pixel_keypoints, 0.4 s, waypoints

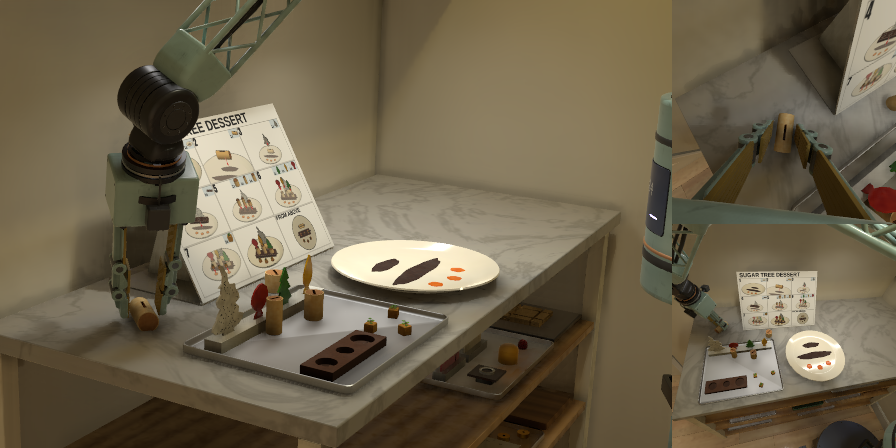R -296 113 1715, -16 82 56, 94 -5 35, 45. Base. Camera 608, 4 -96 -26

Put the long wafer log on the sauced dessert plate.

R311519502287616502326612501 B500500500
